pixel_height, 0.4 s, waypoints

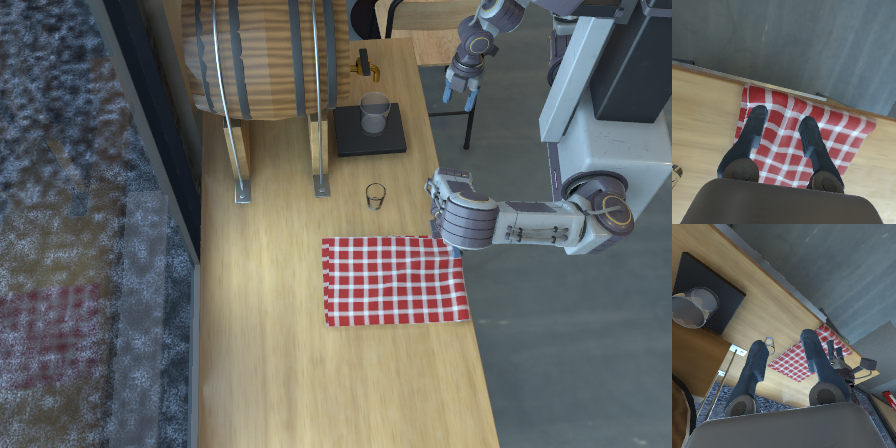R 277 1126 1018, -4 100 -8, 87 0 -49, 37. L 274 1320 760, 25 97 2, 8 0 -100, 36. Base. Camera 1391, 0 85 52, 100 0 0

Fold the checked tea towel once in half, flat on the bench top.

R458099265 L429219092491437510500 B500500500
